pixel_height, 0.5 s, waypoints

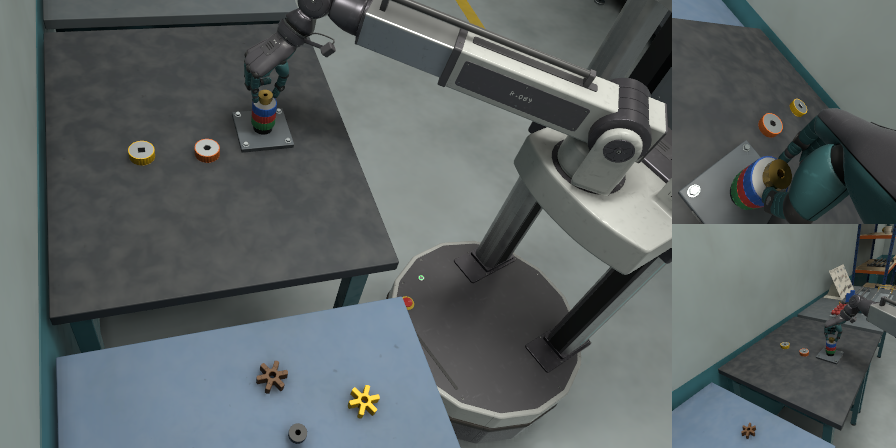R -16 905 1032, 0 100 2, -86 1 -51, 15, tips 16 23 122, 15 68 123, 6 36 87, -9 32 79, -18 33 70. Base. Camera 1015, 12 78 61, 99 -15 0

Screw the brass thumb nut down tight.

R263094110499600501485t500508498i501494499m500499498r501499497l501500499 B500500500
